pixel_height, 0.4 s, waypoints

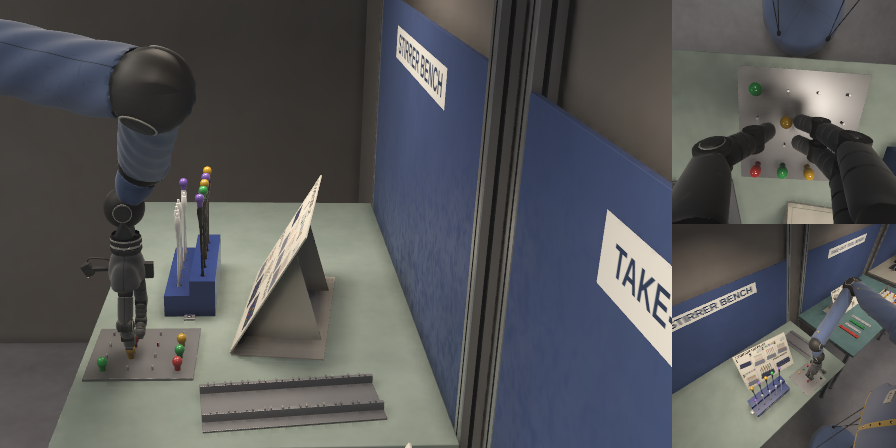R -378 804 1538, 0 100 0, -8 0 100, 22, tips 0 -23 177, 15 21 178, -15 21 178. Base. Camera 866, 1 34 94, 100 -3 0

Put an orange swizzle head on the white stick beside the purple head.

R129344036500500500499t500500500i500501500m500500500
